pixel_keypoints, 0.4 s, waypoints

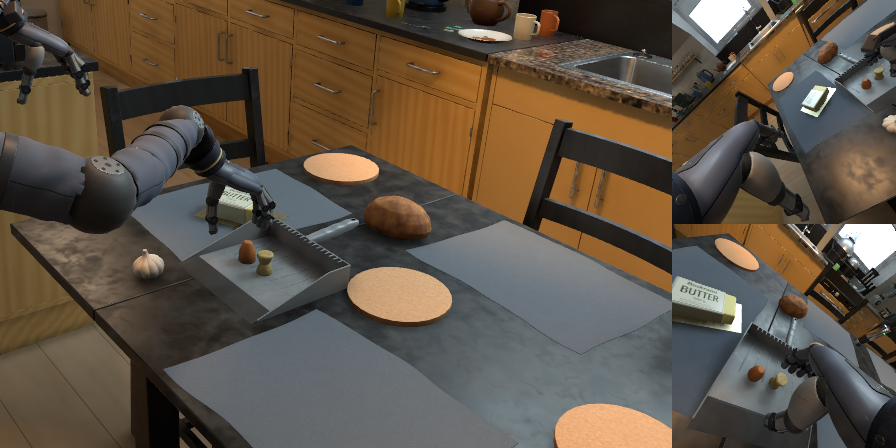R -179 -3 1359, -7 90 44, 85 -18 50, 70, tips 15 4 125, 21 89 126, 4 90 126, -13 90 122, -28 92 108. L -520 -241 1401, -7 90 44, -76 24 -61, 96, tips 15 12 123, 21 -106 124, 4 -106 125, -13 -107 122, -28 -104 102. Camera 711, 7 -90 -44

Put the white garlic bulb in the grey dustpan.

R311413490281509496344505485t500490500i500510500m500510500r500510500l500507497 L213207500188311500249298500
